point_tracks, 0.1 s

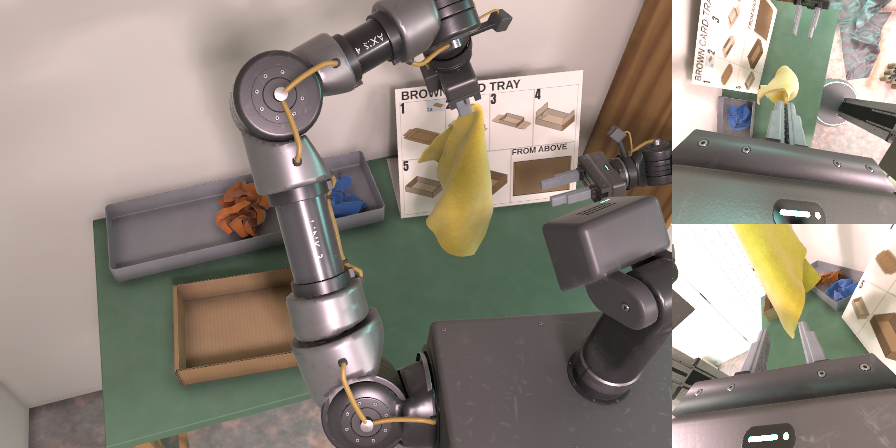R 419 -62 1262, -96 26 7, -12 -64 76, 41. L 202 -188 1036, 32 43 84, 20 84 -51, 3. Base. Camera 1203, -2 -61 -79
0: (612.1, 174.3, 1.254)
1: (556.7, 200.5, 1.239)
2: (545.1, 181.7, 1.285)
10: (448.9, 56.0, 0.935)
11: (464.2, 110.2, 1.031)
12: (460.0, 99.6, 1.042)
base: (0.000, 0.000, 0.000)

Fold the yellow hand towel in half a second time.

0: (610.4, 174.1, 1.256)
1: (555.8, 199.2, 1.237)
2: (543.7, 178.7, 1.280)
10: (449.3, 53.7, 0.931)
11: (464.7, 107.8, 1.027)
12: (460.5, 97.2, 1.038)
